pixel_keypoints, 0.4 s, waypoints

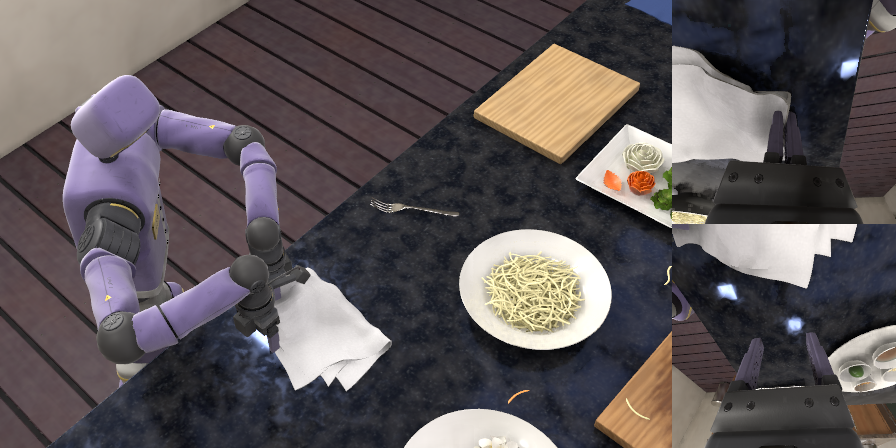R -131 199 1544, 6 66 75, 72 49 -48, 50. L -123 138 1750, 7 67 74, -46 -64 62, 2. Camera 1440, -6 -65 -75

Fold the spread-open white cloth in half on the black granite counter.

R418605500 L433530491437584490443591493
